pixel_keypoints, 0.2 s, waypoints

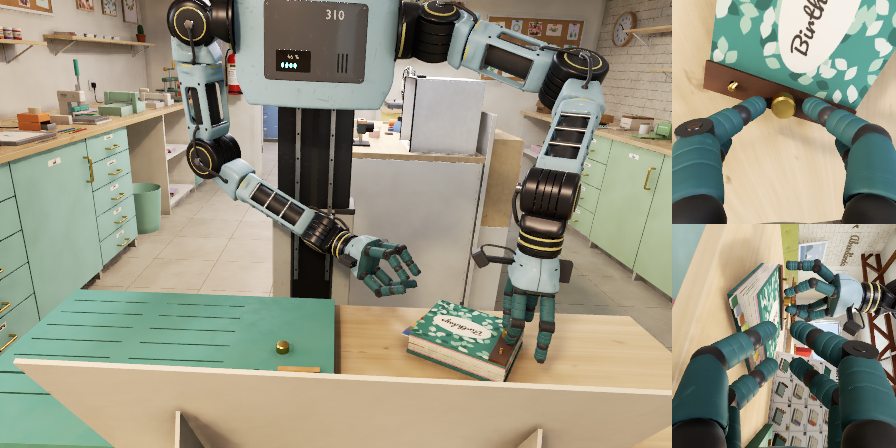R 129 102 845, 72 37 -58, 14 -91 -40, 9, tips 18 -13 131, 19 13 131, -19 13 131, -19 -13 131. L 288 165 712, -4 94 33, 23 -32 92, 28, tips 18 22 131, 19 -22 131, -19 -56 131, -19 56 131. Base. Camera 441, 4 -94 -33

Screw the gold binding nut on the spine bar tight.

R520541500567593501570568499t500500500i500500500m500500500r500500500 L698550502680643505687670498t500500500i500500500m500500500r500500500 B500500500
